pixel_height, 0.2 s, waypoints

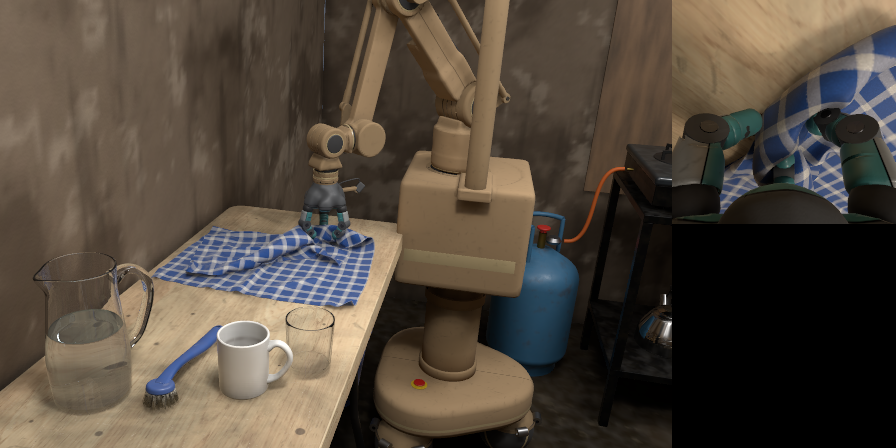R -8 550 1437, 1 100 0, 3 0 -100, 45, tips 0 -33 119, 28 16 119, -28 16 119. Camera 592, 1 35 94, 100 -4 0

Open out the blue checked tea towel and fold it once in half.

R322225048500500500502t500499500i501500500m499500500
